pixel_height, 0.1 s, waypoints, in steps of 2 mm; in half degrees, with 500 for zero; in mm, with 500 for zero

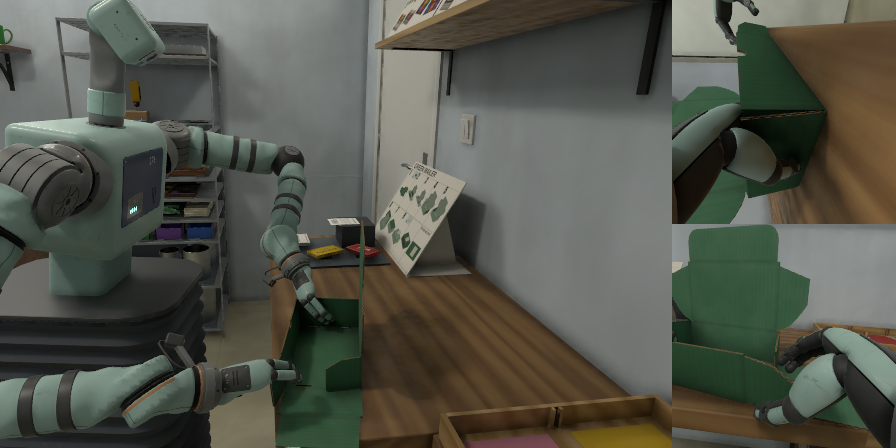R -88 432 633, 34 62 71, 92 -37 -12, 48, tips 12 9 105, 18 69 106, 4 70 105. L -10 453 888, 65 76 -2, -8 9 99, 5, tips 12 -32 104, 18 -49 105, 4 -52 105. Camera 1276, 0 27 96, 100 -2 0

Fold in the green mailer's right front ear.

R288382424498503492501t500500500i500500500m500501501 L327319409500500497495t502490497i500506498m500503499
